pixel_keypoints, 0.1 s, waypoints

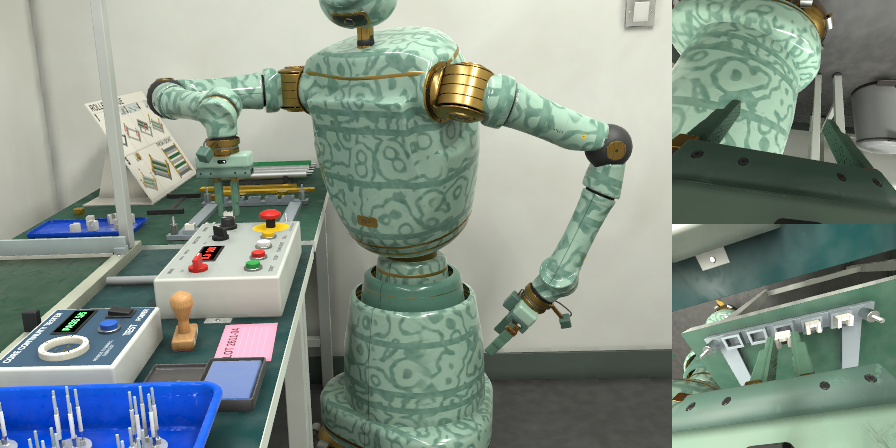R -224 -29 1507, 5 96 26, -100 3 7, 19. L 363 260 1632, -55 71 43, -36 26 -89, 110. Base. Camera 1165, -4 -97 -25

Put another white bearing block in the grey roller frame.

R389403503400487503387488503 L693617500 B500500500
